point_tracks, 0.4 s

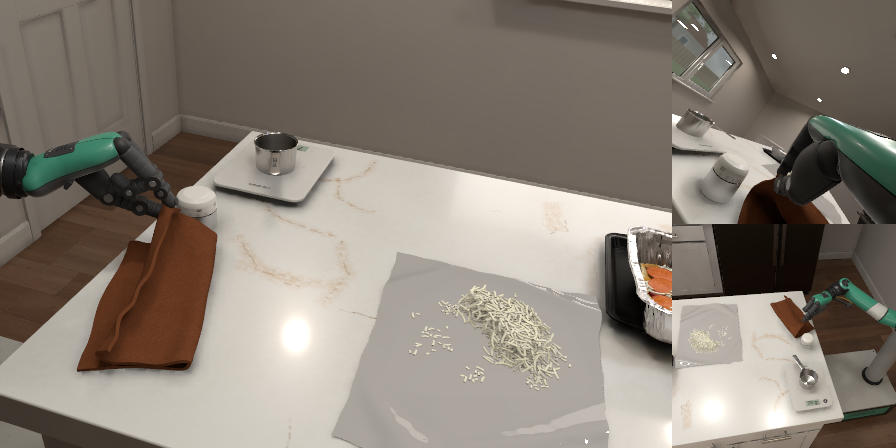R -246 -30 861, 67 56 49, 73 -63 -27, 0, tips 23 46 154, 25 67 156, 9 56 79. Camera 544, 7 -84 -53
0: (84.9, 148.6, 0.803)
1: (154.6, 206.2, 0.864)
2: (163.9, 197.1, 0.859)
3: (0.023, 0.046, 0.154)
4: (0.025, 0.067, 0.156)
5: (0.009, 0.056, 0.079)

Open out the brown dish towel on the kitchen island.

0: (66.1, 173.6, 0.833)
1: (139.6, 222.8, 0.893)
2: (147.5, 213.4, 0.886)
3: (0.023, 0.061, 0.148)
4: (0.028, 0.049, 0.149)
